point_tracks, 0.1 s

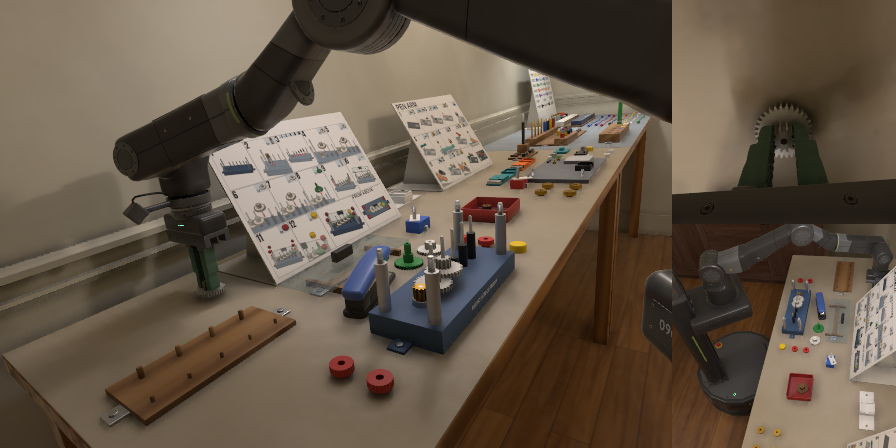R -217 97 705, 13 95 27, -78 -8 63, 16. Base. Camera 287, -12 -95 -28
0: (191.7, 212.0, 0.672)
1: (213.5, 281.6, 0.694)
2: (201.2, 278.2, 0.716)
base: (0.000, 0.000, 0.000)

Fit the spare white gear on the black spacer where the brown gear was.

0: (189.9, 192.6, 0.657)
1: (210.8, 264.0, 0.682)
2: (201.0, 261.7, 0.699)
